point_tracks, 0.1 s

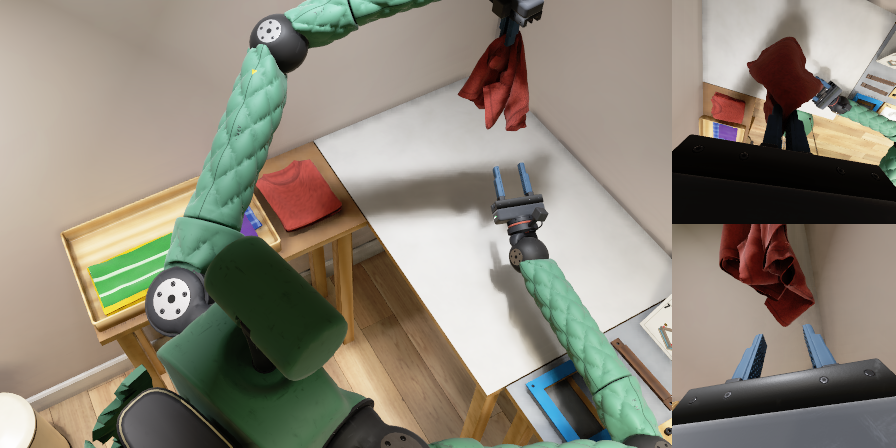R 407 -126 1675, -16 -96 22, 99 -15 7, 50. L 359 -391 1492, 3 57 82, 54 68 -50, 7. Base. Camera 1620, -4 -57 -82
0: (519.3, 218.2, 1.648)
1: (493.6, 171.5, 1.672)
2: (522.4, 167.1, 1.677)
10: (516.3, -11.6, 1.393)
11: (510.4, 40.1, 1.485)
12: (502.0, 33.1, 1.498)
base: (0.000, 0.000, 0.000)

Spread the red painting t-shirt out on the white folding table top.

0: (519.2, 217.9, 1.647)
1: (493.3, 171.3, 1.672)
2: (522.0, 166.8, 1.676)
10: (516.1, -11.8, 1.393)
11: (509.9, 39.7, 1.485)
12: (502.2, 33.3, 1.498)
